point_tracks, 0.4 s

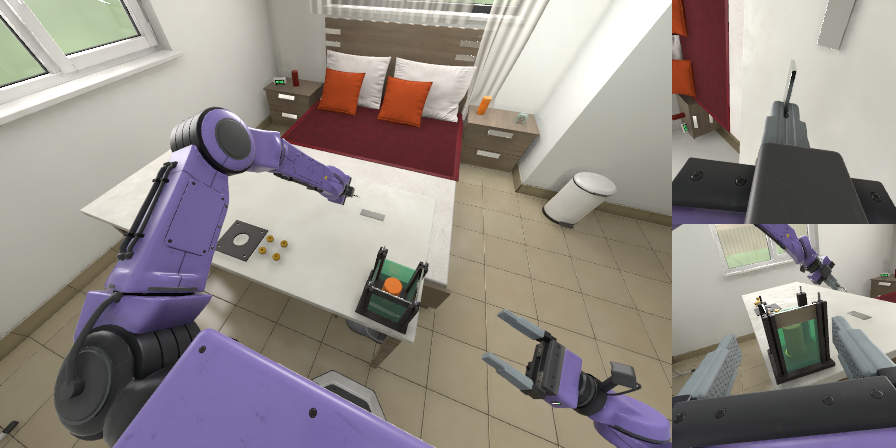R 330 227 460, -77 -51 37, 63 -60 49, 94. L 36 -114 839, 24 0 97, -28 96 7, 3. Base. Camera 689, 0 -63 -77
0: (567.1, 381.7, 0.415)
1: (490.0, 360.9, 0.432)
2: (506.2, 313.3, 0.488)
10: (337.0, 186.8, 0.722)
11: (343.8, 195.0, 0.839)
12: (345.6, 188.9, 0.838)
base: (0.000, 0.000, 0.000)

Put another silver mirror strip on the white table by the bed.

0: (567.1, 381.6, 0.415)
1: (489.9, 360.9, 0.432)
2: (506.1, 313.2, 0.488)
10: (333.7, 199.6, 0.792)
11: (340.8, 203.8, 0.909)
12: (342.5, 197.7, 0.906)
